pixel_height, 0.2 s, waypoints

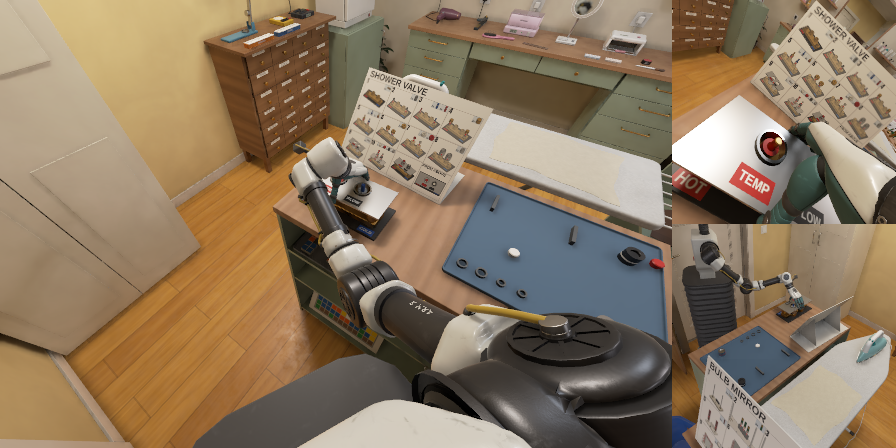R 31 568 606, 1 100 5, 55 -5 84, 96, tips 16 -19 119, 22 114 120, 4 109 123, -12 110 120, -28 102 104. Base. Head -25 50. Camera 643, 0 77 63, 100 0 0

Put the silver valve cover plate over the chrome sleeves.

R344188071497500502500t495511502i500482506m500496501r500490503l499501500 B500500500 E500500
